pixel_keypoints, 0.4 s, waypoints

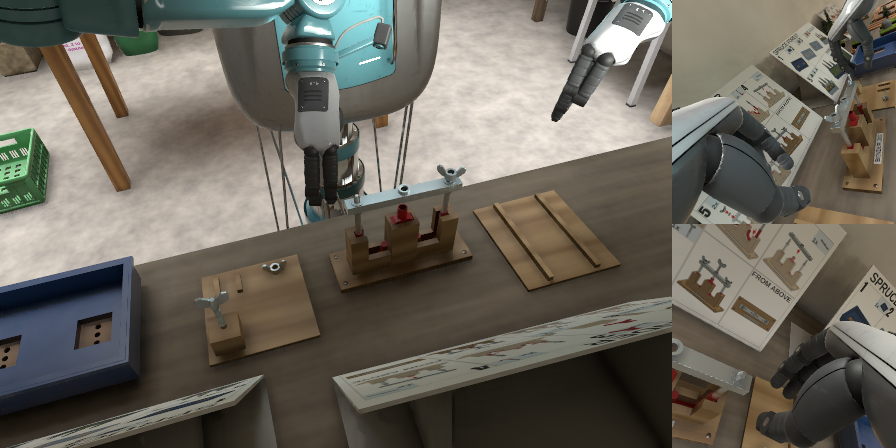R -11 -51 600, 5 69 72, -6 72 -69, 26, tips 15 26 125, 21 68 126, 4 67 125. L 298 -153 615, -30 73 62, 53 -41 74, 11, tips 15 -29 124, 15 -65 125, 6 -44 74. Base. Camera 565, -6 -69 -72

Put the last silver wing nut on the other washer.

R422445641436518622438556624t500500500i500500500m500499500 L785191501725323498722330503t500500500i500500500m500500500 B500500500
